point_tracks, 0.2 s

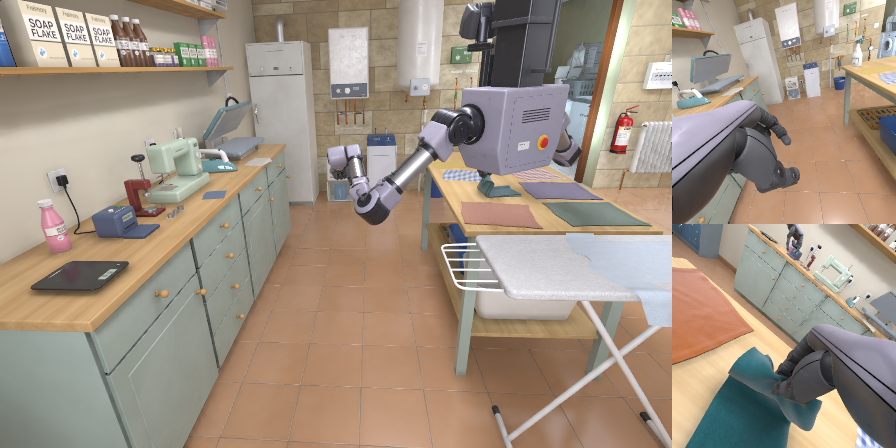R 765 -244 1881, -2 94 34, -100 1 -8, 2, tips 14 35 125, 21 52 126, 5 53 127, -11 47 122, -28 48 110. L 60 -188 1608, 38 69 62, 29 55 -79, 20, tips 15 -22 124, 23 -71 125, 5 -44 75, -11 -40 66, -27 -38 60. Base. Camera 1459, -4 -92 -39
0: (488.4, 151.6, 1.841)
1: (486.6, 175.2, 1.882)
2: (482.5, 175.2, 1.880)
3: (0.014, 0.035, 0.125)
4: (0.021, 0.052, 0.126)
5: (0.005, 0.053, 0.127)
6: (-0.011, 0.047, 0.122)
7: (-0.028, 0.048, 0.110)
10: (338.4, 158.2, 1.534)
11: (350.2, 182.1, 1.593)
12: (347.3, 178.0, 1.624)
13: (0.015, -0.022, 0.124)
14: (0.023, -0.071, 0.125)
15: (0.005, -0.044, 0.075)
16: (-0.011, -0.040, 0.066)
17: (-0.027, -0.038, 0.060)
base: (0.000, 0.000, 0.000)

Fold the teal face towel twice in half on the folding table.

0: (499.9, 152.0, 1.843)
1: (494.9, 175.6, 1.884)
2: (491.2, 175.1, 1.881)
3: (0.017, 0.061, 0.116)
4: (0.020, 0.037, 0.120)
5: (0.005, 0.045, 0.123)
6: (-0.010, 0.047, 0.122)
10: (338.3, 158.2, 1.534)
11: (350.1, 182.0, 1.593)
12: (347.2, 178.0, 1.624)
14: (0.023, -0.070, 0.125)
15: (0.005, -0.044, 0.074)
16: (-0.011, -0.041, 0.066)
